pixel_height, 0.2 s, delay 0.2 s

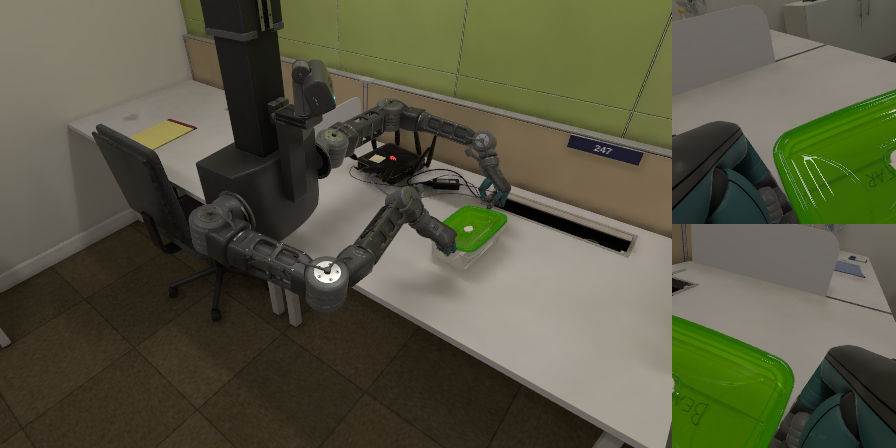R 298 868 989, 26 92 29, 78 -2 -63, 0, tips 21 44 80, 18 45 123, 6 43 74, -10 41 66. L 474 866 1176, -28 92 -26, -65 2 76, 0, tips 21 -44 80, 17 -49 125, 6 -43 75, -10 -40 66. Base. Camera 955, -2 61 79, 100 4 0

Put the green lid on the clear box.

R445247077507499506500t500501500i499508502m500500500r500500500 L484211076506500508500t500500500i500500500m500500500r500500500 B500500500
